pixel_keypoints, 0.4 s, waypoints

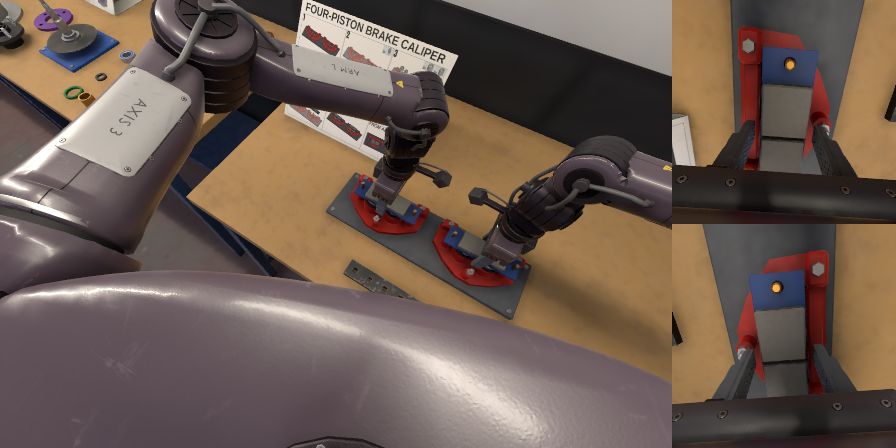R 325 59 615, 0 43 90, 55 -76 36, 61. L 125 -59 671, 0 43 90, -55 75 -36, 61. Base. Camera 661, 0 -43 -90

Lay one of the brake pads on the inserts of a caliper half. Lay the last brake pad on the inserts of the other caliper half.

R679503491640561490654514494 L561414490542480490559440494 B500500500
